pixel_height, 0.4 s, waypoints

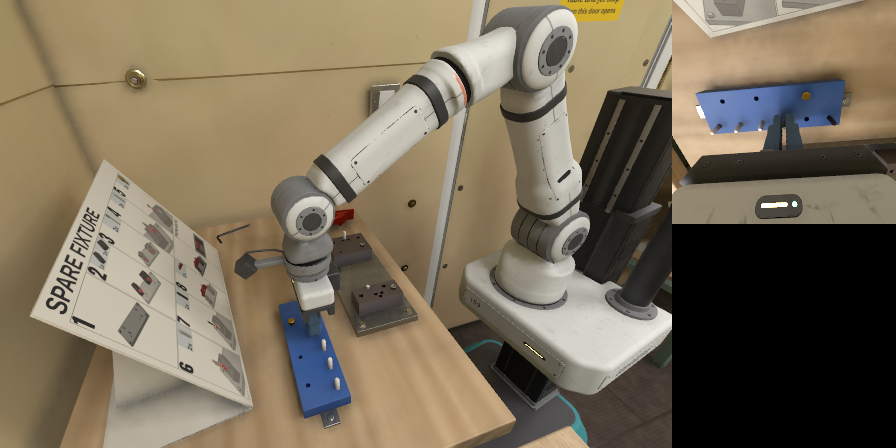R -48 430 373, 0 100 0, -31 0 95, 5. Camera 473, -1 53 85, 100 2 0

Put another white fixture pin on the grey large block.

R311304086500500500495
